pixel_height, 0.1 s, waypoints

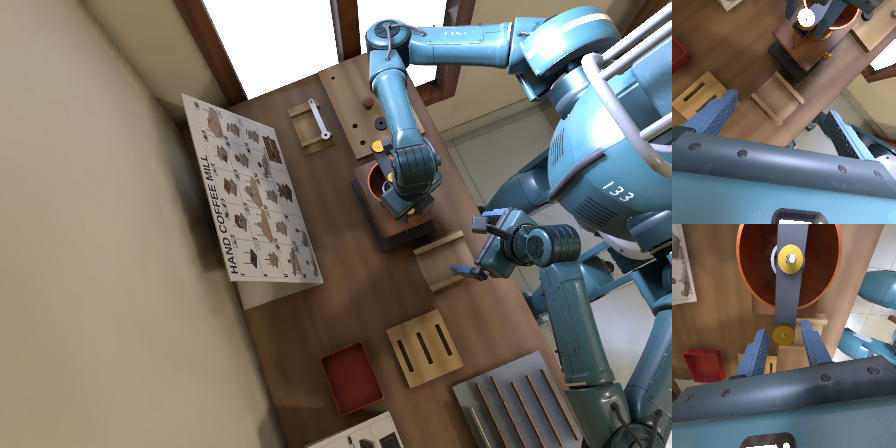R 53 1046 366, 0 100 0, 77 0 64, 41. L 168 1003 279, -41 87 27, 55 0 84, 110. Base. Camera 1241, -8 95 31, 100 9 0

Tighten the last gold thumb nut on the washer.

R408207196500501500500 L473242237499500499500 B500500500
